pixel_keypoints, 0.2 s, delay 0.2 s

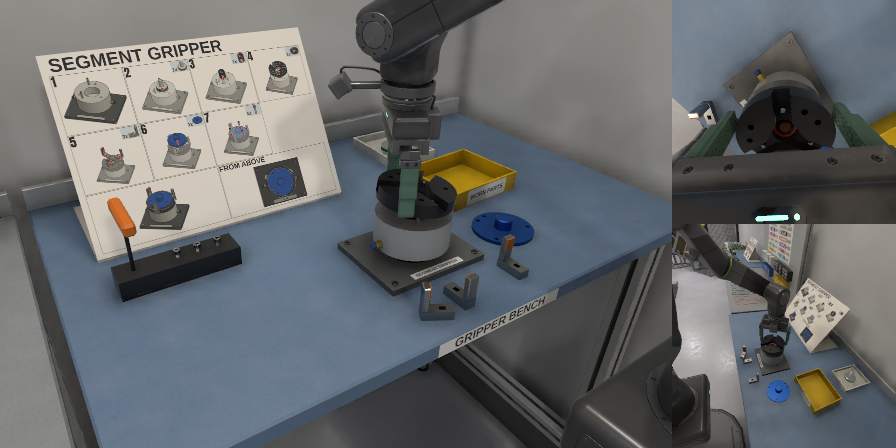R 90 -51 766, -1 86 51, -4 -51 86, 108. Base. Camera 459, 1 -86 -51

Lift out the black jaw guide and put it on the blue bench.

R571304489570460494558404485 B500500500
